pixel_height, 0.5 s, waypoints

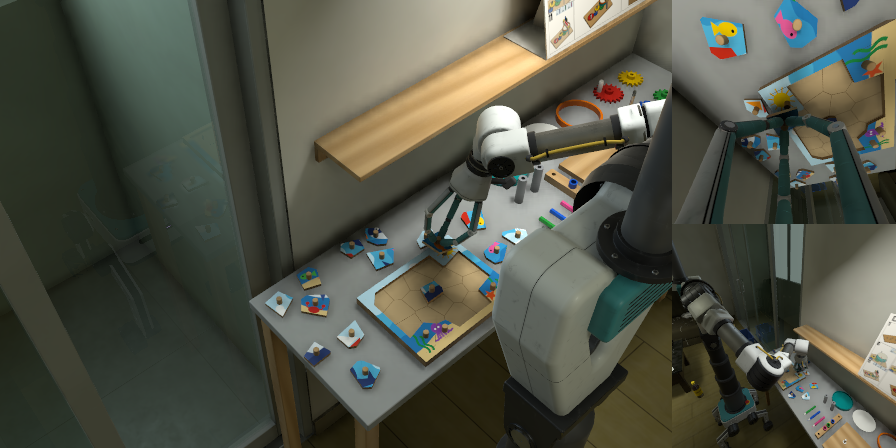R 176 1193 1062, -31 95 -2, -30 -12 -95, 7, tips 0 -8 199, 8 5 199, -11 7 200. Base. Camera 1262, -3 73 68, 100 4 0

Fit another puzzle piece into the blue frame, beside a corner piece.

R420282069503378495493t500505498i493497497m510495496 B500500500
